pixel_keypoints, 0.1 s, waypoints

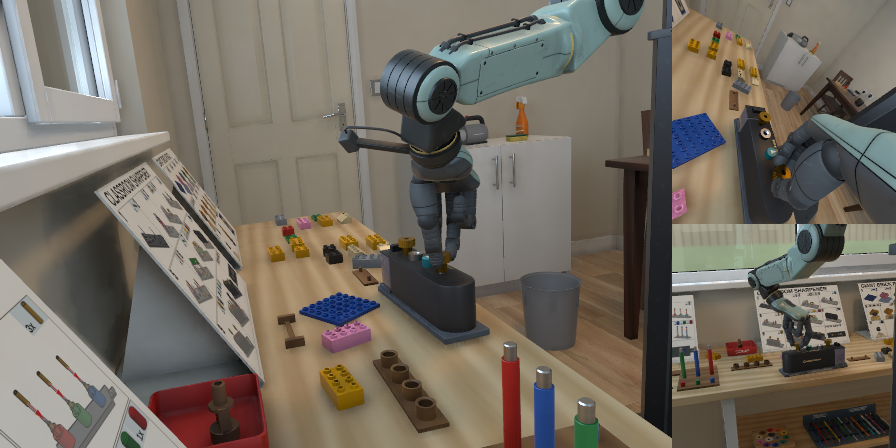R 149 40 756, 8 97 22, 43 -23 87, 17, tips 19 38 148, 31 73 149, 8 76 150, -14 52 67. Base. Camera 325, -9 -97 -21

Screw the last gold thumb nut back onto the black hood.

R597416501598546498605535503t500499500i500501500m500501500r500500500 B500500500
